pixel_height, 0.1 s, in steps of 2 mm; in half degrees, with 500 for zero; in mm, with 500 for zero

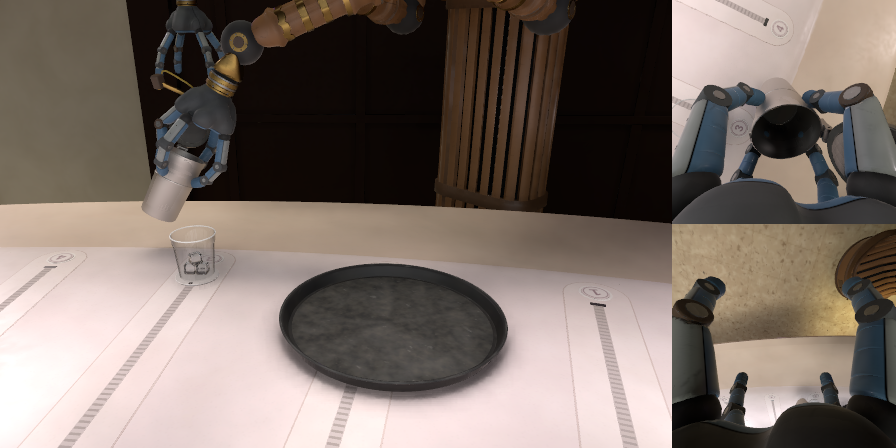R -435 122 1636, 0 100 0, 66 0 -75, 195, tips 0 -110 179, 109 0 179, 0 109 179, -109 0 179. L -325 271 1037, -51 86 -5, -80 -45 40, 76, tips 0 48 178, 49 0 179, 0 -48 178, -47 -1 178. Camera 1442, 0 36 93, 100 1 0

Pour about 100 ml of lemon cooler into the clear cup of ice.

R193069660500500500500i500500500m500500500 L172173586495503513486t500471487i459500480m501540481r539503481
